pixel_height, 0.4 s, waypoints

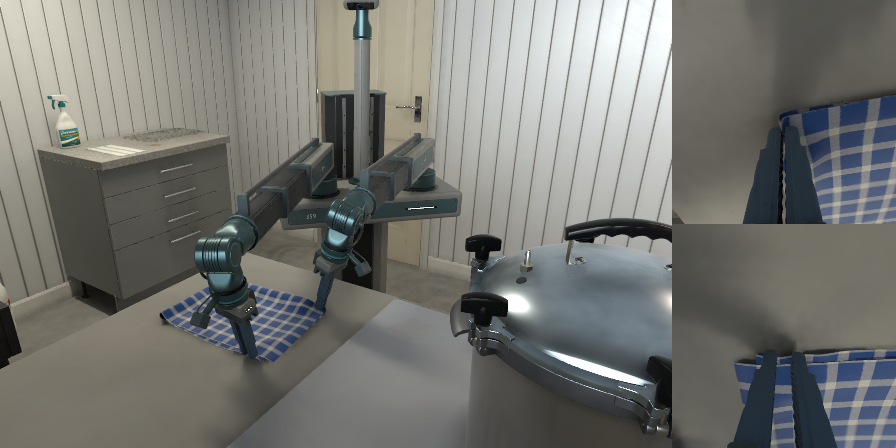R -181 575 811, 12 97 19, -80 -2 60, 12. L -41 571 990, -24 96 15, -55 0 -84, 2. Camera 597, 0 35 94, 100 1 0

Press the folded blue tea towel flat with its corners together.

R249351016478500514500 L320302027500500500498
